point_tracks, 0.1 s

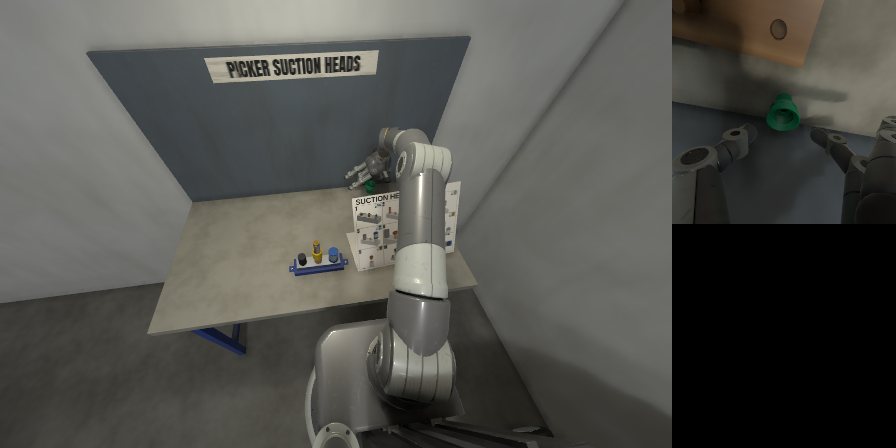R 176 -225 1111, -11 34 93, -95 25 -20, 73, tips 0 -49 176, 30 123 158, 0 47 178, -30 124 157. Base. Head -7 52. Camera 820, 0 -62 -78
0: (377.4, 163.3, 0.998)
1: (378.9, 175.6, 1.120)
2: (361.8, 179.5, 1.101)
3: (0.000, -0.049, 0.176)
4: (0.030, 0.123, 0.158)
5: (0.000, 0.047, 0.178)
6: (-0.030, 0.124, 0.157)
base: (0.000, 0.000, 0.000)
head: (-0.121, 0.899)

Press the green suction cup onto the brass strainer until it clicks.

0: (376.9, 164.8, 1.004)
1: (378.4, 176.8, 1.126)
2: (361.5, 180.7, 1.107)
3: (0.000, -0.048, 0.176)
4: (0.030, 0.125, 0.157)
